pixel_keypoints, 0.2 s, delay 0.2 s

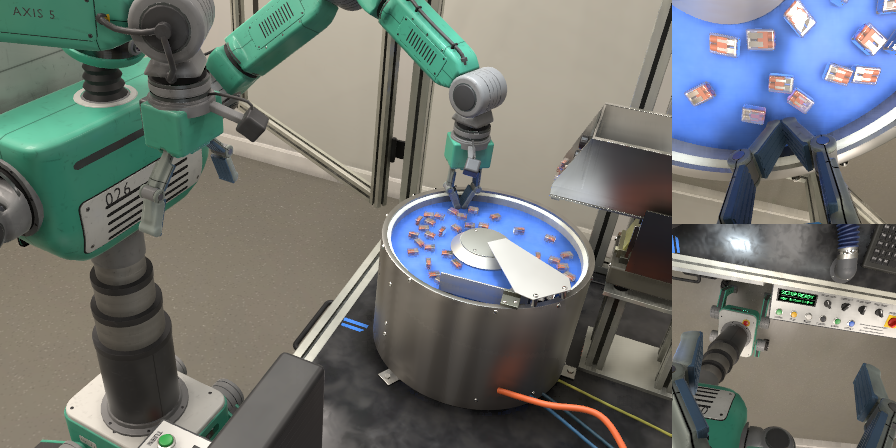R -166 -22 766, -4 83 56, -48 47 -74, 116. L 230 -41 1231, -4 83 55, -99 3 -11, 0. Base. Camera 651, 4 -83 -56

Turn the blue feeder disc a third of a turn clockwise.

R348327500393433500318513500 L644385504629469506639471503 B500500500
